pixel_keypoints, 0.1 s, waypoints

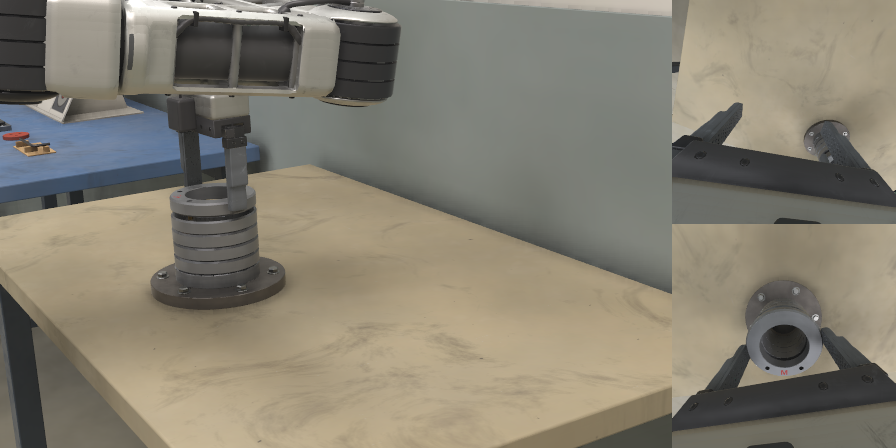R -141 -39 1243, 4 96 28, 56 21 -80, 99. L -183 -189 1451, 4 96 28, 72 16 -67, 110. Base. Camera 420, -4 -96 -28

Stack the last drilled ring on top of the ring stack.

R370297500358438497401463504 L359157499397296499337286500 B499500500
